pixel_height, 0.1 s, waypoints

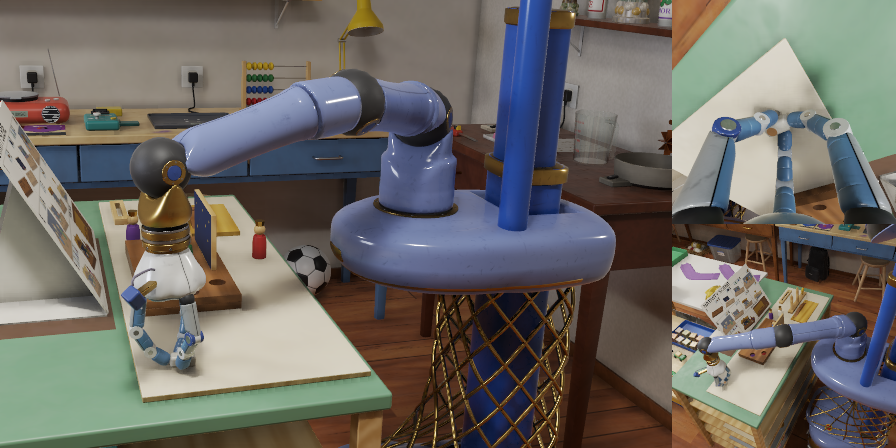R -191 493 1007, 5 100 1, -69 3 72, 15, tips 0 -17 146, 11 6 145, -14 9 146. Base. Camera 521, 1 29 96, 100 -4 0

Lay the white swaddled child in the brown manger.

R173345036501500500485t500506497i498499499m505494497 B500500500
